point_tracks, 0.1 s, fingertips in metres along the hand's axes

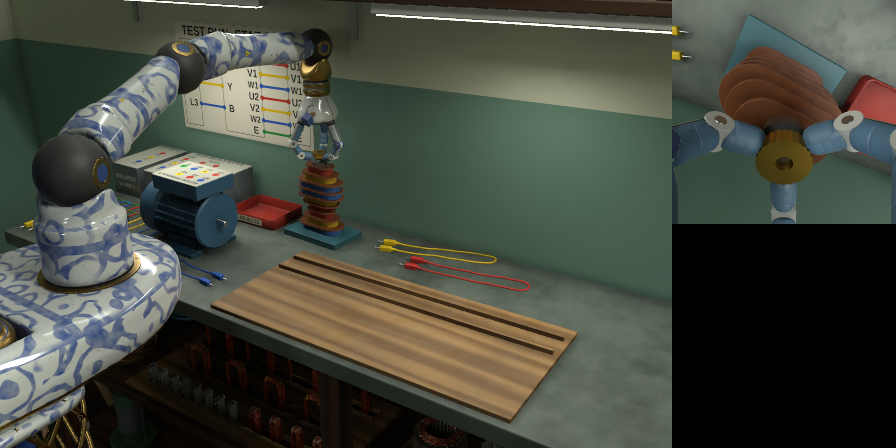R -37 -147 1622, 3 92 39, -74 -24 63, 28, tips 0 -22 132, 20 11 132, -19 11 131. Base. Camera 693, -3 -92 -39
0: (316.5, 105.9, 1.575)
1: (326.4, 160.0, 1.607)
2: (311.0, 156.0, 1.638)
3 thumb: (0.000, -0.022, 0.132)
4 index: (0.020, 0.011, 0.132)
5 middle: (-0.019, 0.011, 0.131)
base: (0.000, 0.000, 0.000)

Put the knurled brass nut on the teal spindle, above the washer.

0: (317.0, 106.2, 1.576)
1: (320.9, 160.4, 1.608)
2: (316.4, 156.2, 1.638)
3 thumb: (0.000, -0.016, 0.129)
4 index: (0.009, 0.005, 0.126)
5 middle: (-0.012, 0.007, 0.127)
